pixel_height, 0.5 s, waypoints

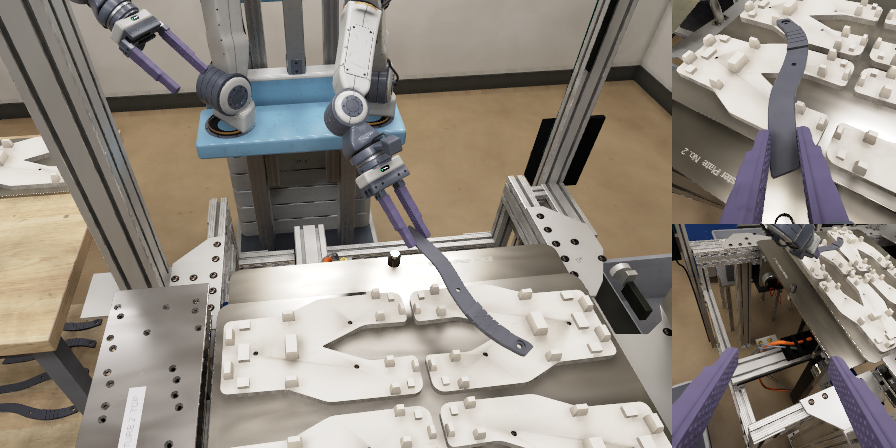R -277 457 842, 73 59 -34, -36 -8 -93, 80. L 135 620 588, 49 62 -61, -78 0 -62, 22. Camera 719, 0 71 71, 100 0 0

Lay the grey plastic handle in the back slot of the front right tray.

R171010383 L424182219500500500478
